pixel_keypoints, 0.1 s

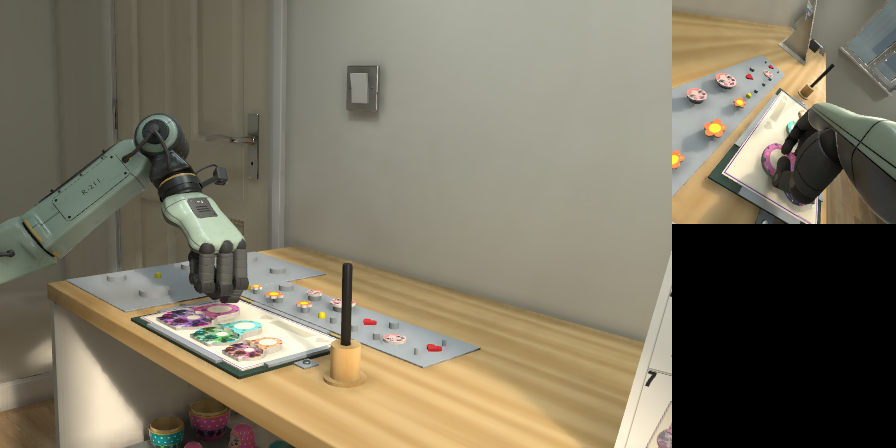R -174 116 1096, -2 98 18, 66 15 -74, 0, tips 22 42 129, 25 68 131, 8 53 90, -13 49 80. Camera 1140, 3 -98 -18

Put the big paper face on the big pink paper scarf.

R382502501378618501386623501t500504500i500495500m500500500r500500499
